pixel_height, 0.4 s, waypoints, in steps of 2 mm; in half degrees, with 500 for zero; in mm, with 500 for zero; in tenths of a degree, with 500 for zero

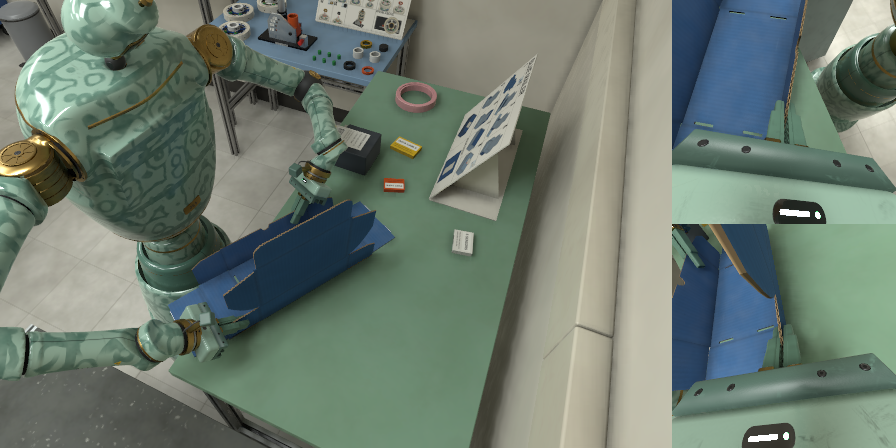R -214 897 439, 65 58 50, 54 11 -83, 2. L -115 889 730, -45 75 -48, -57 18 81, 3. Base. Camera 1726, 0 78 62, 100 1 0

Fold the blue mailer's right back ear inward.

R239317415498527502498 L293217418500499500497 B500500500
